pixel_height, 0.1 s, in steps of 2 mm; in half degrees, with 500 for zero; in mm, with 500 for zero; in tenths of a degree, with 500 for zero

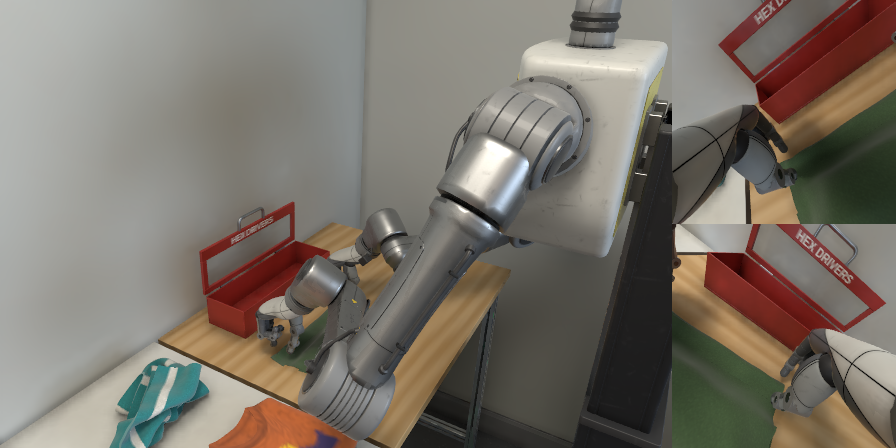R 17 737 1165, 0 100 0, -85 0 53, 15, tips 15 29 134, 16 73 135, 6 47 80, -11 43 71. L -109 738 968, 0 100 1, 85 0 -53, 15, tips 15 -29 134, 16 -73 135, 7 -47 80, -11 -44 71. Base. Camera 1570, 0 42 91, 100 -1 0

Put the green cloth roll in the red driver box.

R345289426500500500501t500500500i500500500m500500500r500500499 L288338426500500500499t500500500i500500500m500500499r500500500 B500500500
